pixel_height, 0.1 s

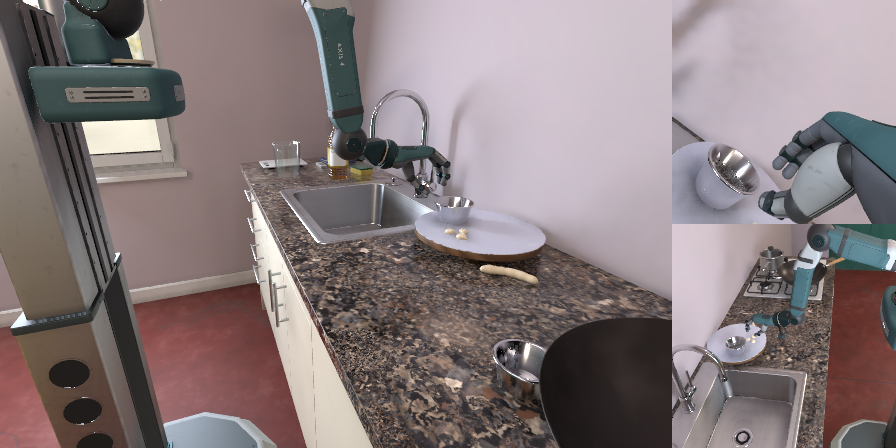R 230 222 830, 54 83 11, 82 -55 17, 27, tips 15 26 125, 21 67 126, 4 67 126. Camera 371, 0 36 93, 100 1 0

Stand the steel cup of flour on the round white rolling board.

R436188153499509506499t500500500i500501500m500500500
